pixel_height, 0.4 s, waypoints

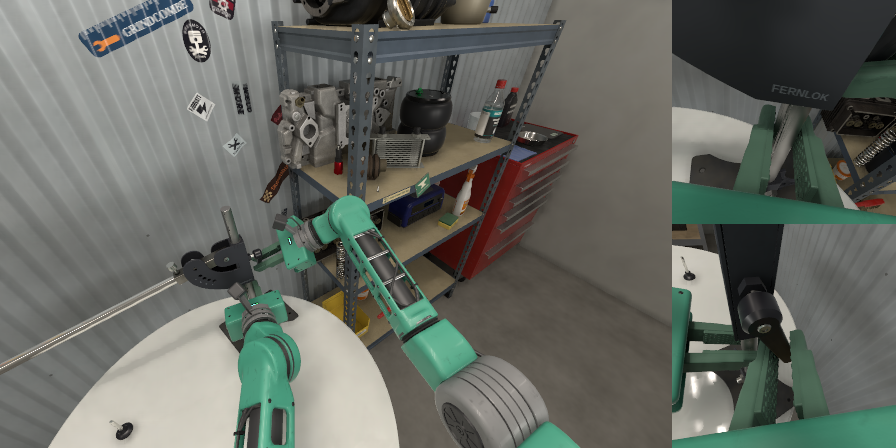R -188 454 431, -87 47 -12, -33 -38 86, 13. L -207 507 418, -41 26 87, 90 0 43, 17. Base. Camera 624, 0 61 79, 100 0 0

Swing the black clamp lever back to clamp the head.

R256275157465500479487 L246284116500498500483 B500501500
